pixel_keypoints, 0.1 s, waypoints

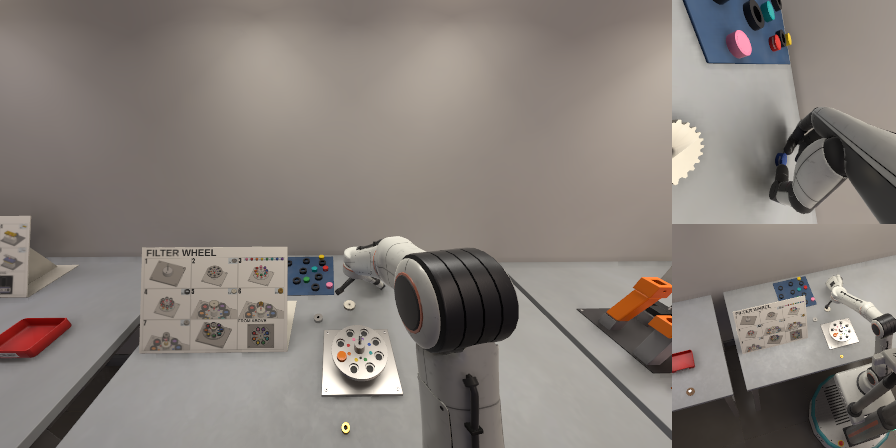R 172 226 903, 61 61 50, -26 -44 86, 9, tips 25 46 153, 25 90 155, 9 62 100, -14 57 89, -30 56 80. Base. Camera 629, 0 -88 -47

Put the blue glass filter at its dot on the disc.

R527557497543586494539576505t499494501i499503501m500500504r500500504l500499503 B500500500
